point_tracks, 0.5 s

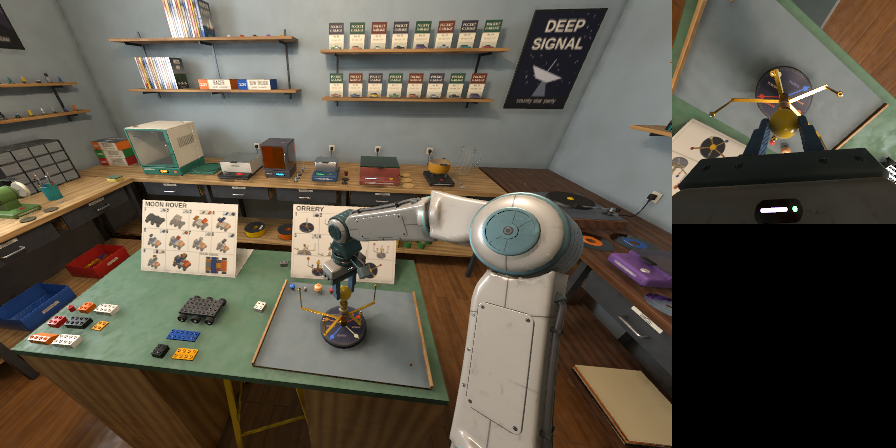R 24 195 704, 0 85 53, -83 30 -48, 40. Base. Camera 717, 0 -85 -53
0: (344.0, 258.3, 0.641)
1: (351.3, 285.8, 0.718)
2: (334.6, 294.7, 0.690)
base: (0.000, 0.000, 0.000)

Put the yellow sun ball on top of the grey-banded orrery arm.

0: (343.9, 257.4, 0.638)
1: (346.0, 287.8, 0.707)
2: (340.2, 290.9, 0.697)
